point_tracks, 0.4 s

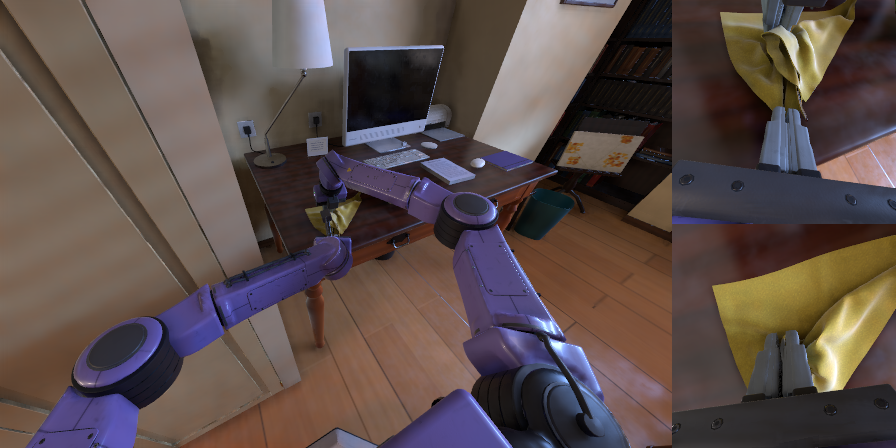R -29 -46 779, -10 49 86, 96 -18 22, 7. L -7 48 689, 2 -12 99, 100 1 -2, 2. Camera 503, 0 -76 -65
0: (329.4, 188.1, 0.675)
1: (322.9, 210.5, 0.776)
2: (330.4, 209.2, 0.782)
10: (331.4, 247.7, 0.570)
11: (336.3, 238.7, 0.689)
12: (329.3, 238.6, 0.690)

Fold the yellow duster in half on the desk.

0: (329.5, 186.9, 0.678)
1: (322.9, 208.5, 0.781)
2: (329.9, 207.3, 0.786)
10: (331.5, 247.8, 0.569)
11: (336.2, 239.2, 0.688)
12: (329.7, 239.1, 0.688)
